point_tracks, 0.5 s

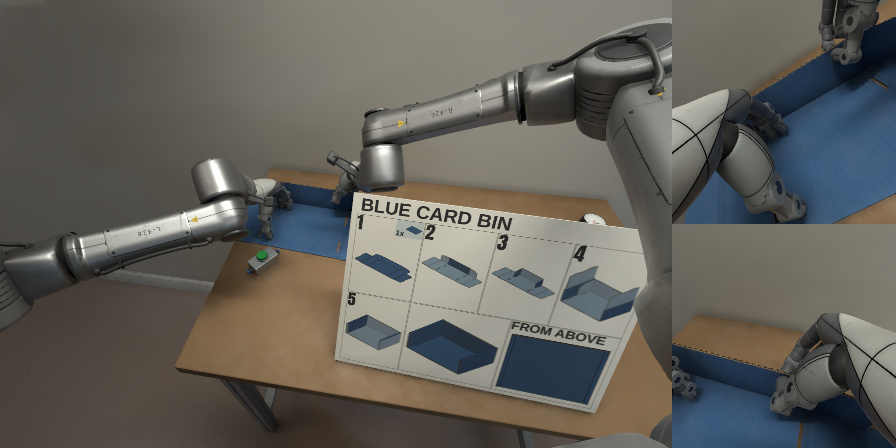R 0 -70 775, -49 53 69, 26 -67 70, 0, tips 19 45 120, 20 59 122, 7 48 68, -11 47 60. L -140 -12 759, 13 68 72, -23 73 -64, 84, tips 10 -1 134, 25 -100 136, 7 -102 135, -11 -101 131. Base. Head -9 47. Camera 1407, 0 -68 -73
0: (360.9, 163.1, 0.692)
1: (333.8, 197.5, 0.768)
2: (335.9, 192.7, 0.782)
3: (0.019, 0.045, 0.120)
4: (0.020, 0.059, 0.122)
5: (0.007, 0.048, 0.068)
6: (-0.011, 0.047, 0.060)
10: (263.2, 180.2, 0.672)
11: (270.2, 234.3, 0.725)
12: (285.1, 203.6, 0.792)
13: (0.010, -0.001, 0.134)
14: (0.025, -0.100, 0.136)
15: (0.007, -0.102, 0.135)
16: (-0.011, -0.101, 0.131)
base: (0.000, 0.000, 0.000)
head: (-0.151, 0.820)

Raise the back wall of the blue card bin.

0: (360.8, 167.1, 0.701)
1: (333.7, 200.4, 0.777)
2: (335.8, 195.6, 0.791)
3: (0.021, 0.068, 0.108)
4: (0.024, 0.037, 0.106)
5: (0.007, 0.047, 0.069)
10: (244.2, 151.5, 0.645)
11: (257.6, 208.3, 0.696)
12: (269.3, 184.6, 0.757)
13: (0.012, -0.010, 0.134)
14: (0.025, -0.094, 0.135)
15: (0.007, -0.092, 0.135)
16: (-0.011, -0.094, 0.131)
